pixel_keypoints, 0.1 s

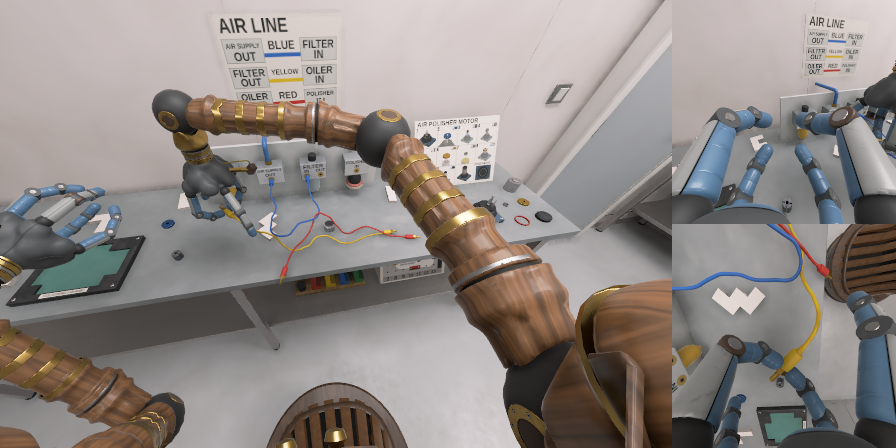R -321 -33 659, -1 68 73, -62 57 -54, 10, tips 0 -15 162, 118 0 176, 0 15 161, -119 0 176. L -581 -54 538, 15 -68 71, 71 -43 -56, 54, tips 0 36 179, 36 0 179, 0 -37 179, -37 0 179. Base. Camera 669, 0 -69 -73

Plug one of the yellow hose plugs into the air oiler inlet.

R380414481399466476392469490t500516487i497500501m500477480r503500501 L226515504284453490281474507t500500500i500500501m500500500r500500500 B500500500
